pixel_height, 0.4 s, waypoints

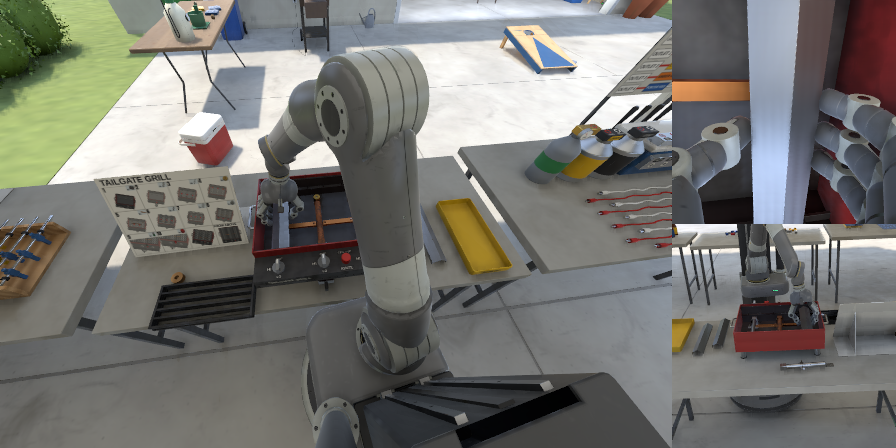R -200 646 493, -17 99 -3, -98 -17 -13, 52, tips 0 -39 176, 30 36 178, 0 36 178, -30 36 178. Base. Head -15 55. Camera 773, 0 82 57, 100 0 0

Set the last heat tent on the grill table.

R279212138500500500486t500514497i500492499m500492499r500492499 B500500500 E499500
